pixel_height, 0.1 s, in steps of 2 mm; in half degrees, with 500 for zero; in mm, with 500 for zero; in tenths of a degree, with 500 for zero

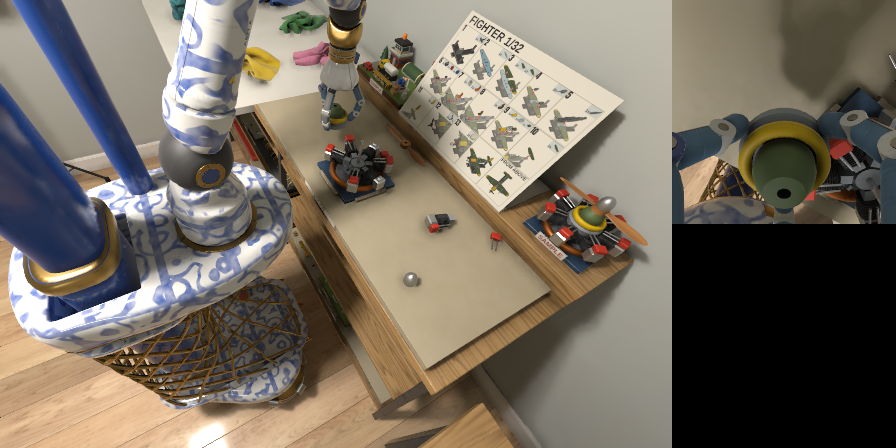R 49 495 726, 0 100 -1, 58 -1 -81, 66, tips 0 -38 146, 34 18 146, -41 23 147. Base. Camera 1451, 8 80 60, 99 -10 0

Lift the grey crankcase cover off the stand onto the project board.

R330126457501481500485t500507498i489496497m516491497 B500500500
